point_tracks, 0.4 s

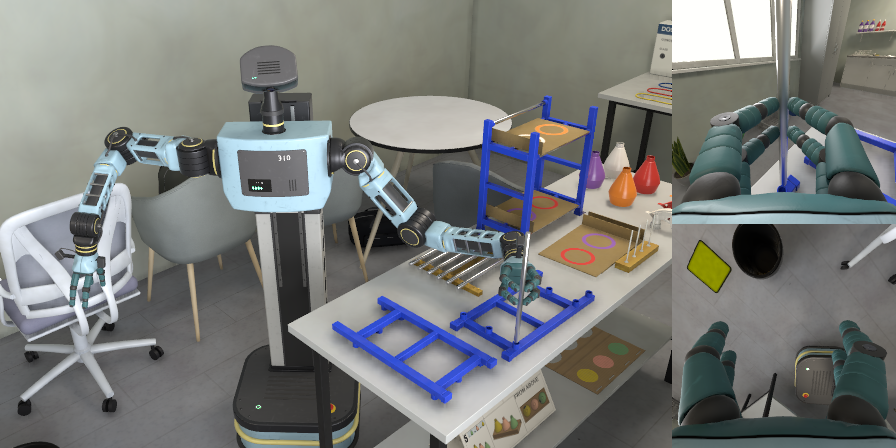R -732 202 1960, -12 91 40, 7 -40 92, 112, tips 19 -66 131, 19 66 131, -19 66 131, -19 -66 131. L 432 164 1554, -16 47 -87, -99 -4 16, 6, tips 19 10 131, 19 -12 131, -19 -12 131, -19 11 131. Base. Camera 1063, -4 -88 -47
0: (85.6, 255.1, 1.912)
1: (77.5, 302.5, 1.900)
2: (96.0, 280.6, 2.020)
3: (0.019, -0.066, 0.131)
4: (0.019, 0.066, 0.131)
5: (-0.019, 0.066, 0.131)
6: (-0.019, -0.066, 0.131)
10: (515.9, 266.4, 1.658)
11: (513.8, 292.8, 1.556)
12: (525.4, 293.5, 1.552)
13: (0.019, 0.010, 0.131)
14: (0.019, -0.012, 0.131)
15: (-0.019, -0.012, 0.131)
16: (-0.019, 0.011, 0.131)
base: (0.000, 0.000, 0.000)

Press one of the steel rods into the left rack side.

0: (85.7, 255.1, 1.912)
1: (77.6, 302.4, 1.900)
2: (96.1, 280.5, 2.021)
10: (515.8, 266.9, 1.663)
11: (515.2, 293.7, 1.560)
12: (523.9, 294.2, 1.557)
13: (0.019, 0.002, 0.127)
14: (0.019, 0.001, 0.125)
15: (-0.019, 0.001, 0.125)
16: (-0.019, -0.002, 0.125)
